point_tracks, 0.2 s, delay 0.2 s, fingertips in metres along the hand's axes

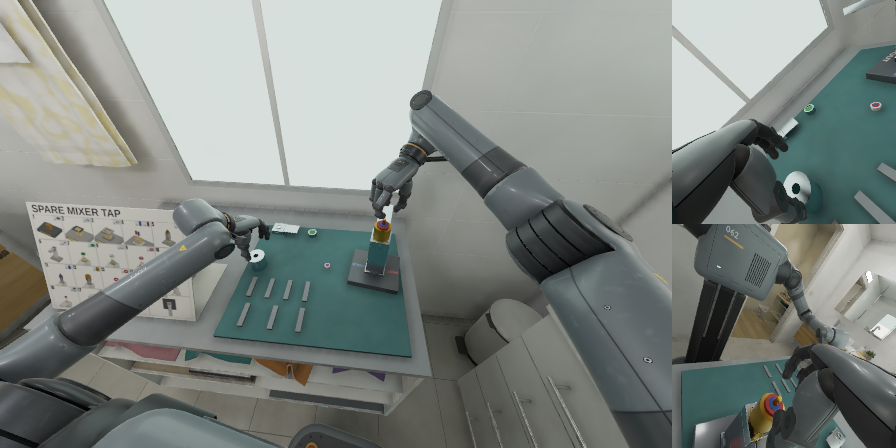R 128 -24 557, -9 85 52, -82 23 -52, 27, tips 17 17 108, 27 75 109, 6 44 73, -13 40 65. L -239 65 670, 1 72 69, -30 67 -68, 70, tips 17 -3 124, 27 -90 125, 6 -90 125, -13 -41 66. Base. Head 15 43. Camera 607, 0 -74 -68
0: (397.9, 166.1, 0.494)
1: (392.8, 211.5, 0.569)
2: (379.6, 215.4, 0.545)
3 thumb: (0.017, 0.017, 0.108)
4 index: (0.027, 0.075, 0.109)
5 middle: (0.006, 0.044, 0.073)
6 ring: (-0.013, 0.040, 0.065)
10: (243.3, 214.8, 0.587)
11: (246.6, 256.2, 0.640)
12: (263.0, 234.1, 0.701)
13 thumb: (0.017, -0.003, 0.124)
14 index: (0.027, -0.090, 0.125)
15 middle: (0.006, -0.090, 0.125)
16 ring: (-0.013, -0.041, 0.066)
base: (0.000, 0.000, 0.000)
head: (0.258, 0.743)

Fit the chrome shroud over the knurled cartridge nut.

0: (436.6, 164.9, 0.523)
1: (419.8, 207.4, 0.601)
2: (404.9, 204.7, 0.590)
3 thumb: (0.017, 0.018, 0.108)
4 index: (0.027, 0.076, 0.109)
5 middle: (0.006, 0.044, 0.074)
6 ring: (-0.013, 0.040, 0.067)
10: (241.8, 217.2, 0.592)
11: (244.8, 258.5, 0.642)
12: (260.3, 236.6, 0.706)
13 thumb: (0.017, -0.004, 0.124)
14 index: (0.027, -0.089, 0.125)
15 middle: (0.006, -0.089, 0.125)
base: (0.000, 0.000, -0.001)
